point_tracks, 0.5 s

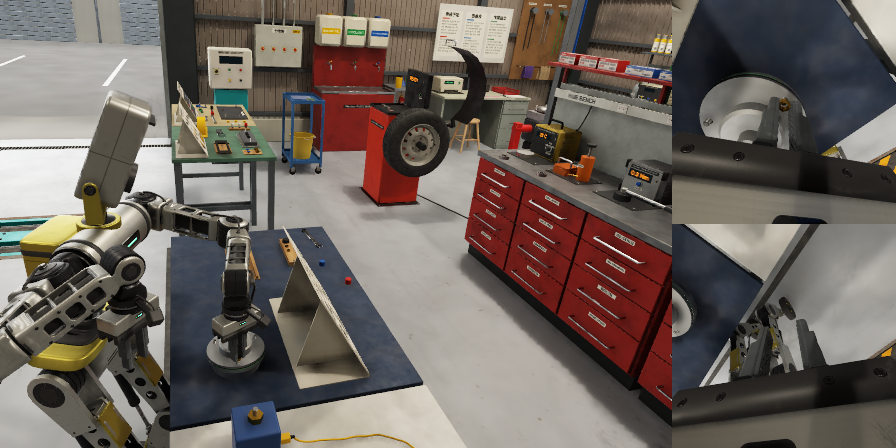R -399 264 950, -6 91 41, -39 35 -85, 29. L -246 327 1200, -6 91 41, -70 25 -67, 12. Base. Camera 886, 6 -91 -41
0: (127.6, 304.9, 0.901)
1: (143.5, 348.5, 0.971)
2: (124.9, 363.2, 0.929)
10: (235.8, 313.1, 1.151)
11: (231.5, 355.8, 1.189)
12: (242.3, 350.2, 1.211)
base: (0.000, 0.000, 0.000)

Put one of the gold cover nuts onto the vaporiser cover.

10: (236.1, 314.1, 1.154)
11: (232.3, 356.4, 1.193)
12: (242.1, 351.3, 1.212)
